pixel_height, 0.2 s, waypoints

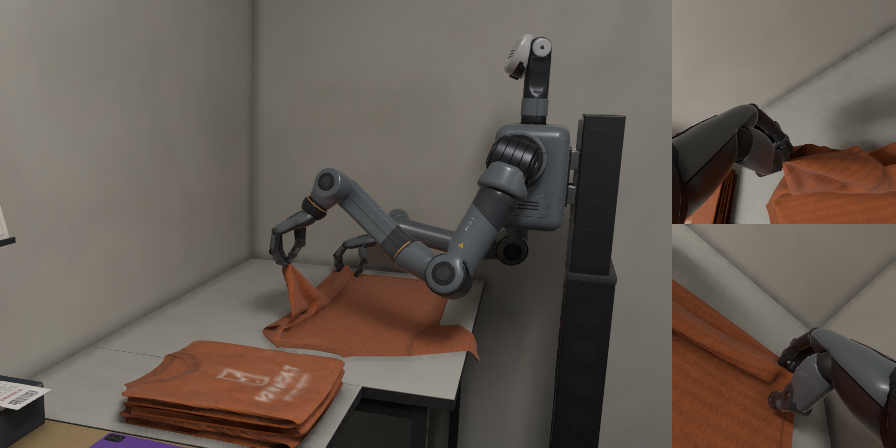R 53 525 2043, -23 97 6, -94 -24 25, 42, tips 17 18 123, 26 76 125, 6 76 125, -15 76 121. L -105 390 1587, 0 100 0, 100 0 -5, 0, tips 16 -49 119, 24 -55 124, 6 -55 124, -13 -51 121. Base. Camera 550, 0 18 98, 100 -3 0

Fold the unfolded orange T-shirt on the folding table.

R347269024500500500501t500499501i500499500m500500500r500499500 L283257166500498502500t505484491i499515494m500507496r500500500
